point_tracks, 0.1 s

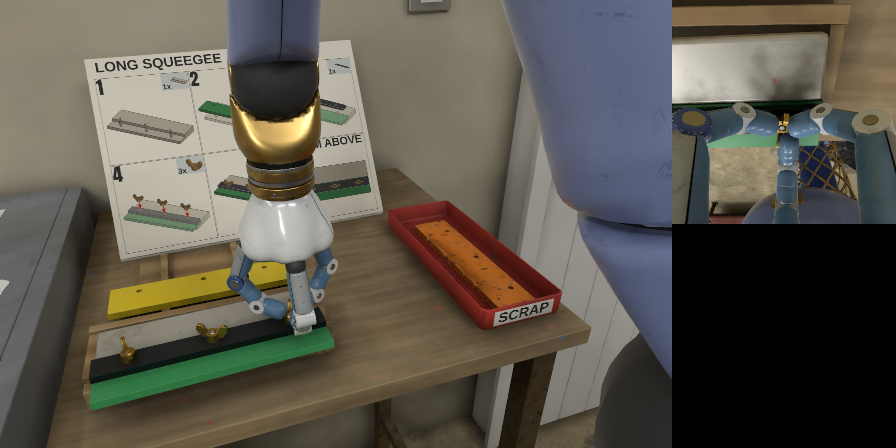R -46 99 519, 2 89 46, 98 8 -20, 8, tips 0 -14 131, 10 6 130, -7 8 131. Base. Camera 381, -2 -89 -46
0: (283.3, 215.5, 0.463)
1: (278.2, 316.1, 0.522)
2: (304.2, 319.4, 0.516)
3: (0.000, -0.014, 0.131)
4: (0.010, 0.006, 0.130)
5: (-0.007, 0.008, 0.131)
base: (0.000, 0.000, 0.000)

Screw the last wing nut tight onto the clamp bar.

0: (280.5, 217.0, 0.463)
1: (282.5, 315.7, 0.524)
2: (296.1, 323.1, 0.513)
3: (0.000, -0.005, 0.125)
4: (0.001, -0.002, 0.122)
5: (-0.002, -0.002, 0.125)
